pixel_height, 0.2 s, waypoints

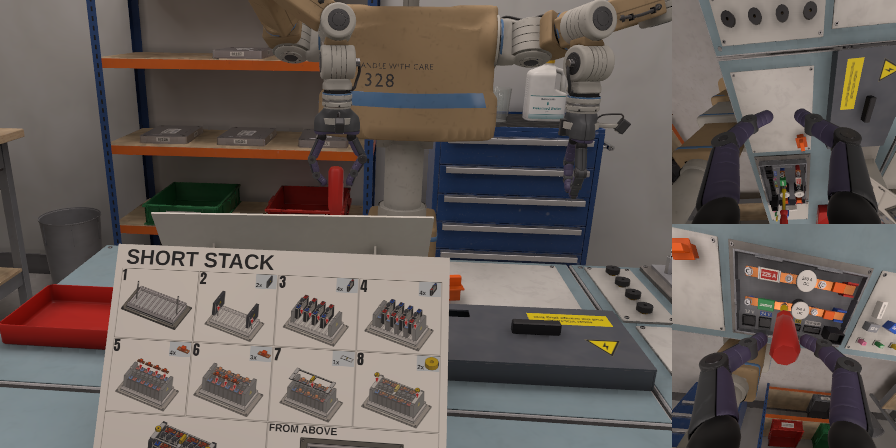R 3 318 1236, 0 100 0, -100 0 -3, 38, tips 0 -28 146, 0 27 147. L 460 311 1153, 0 100 0, -13 0 -99, 24, tips 0 20 146, 0 -20 146. Base. Camera 537, 0 32 95, 100 -1 0

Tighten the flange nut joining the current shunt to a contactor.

R335178218501393499499t500501500i500499500 L570187226500501501499t500500500i500500500 B500501500
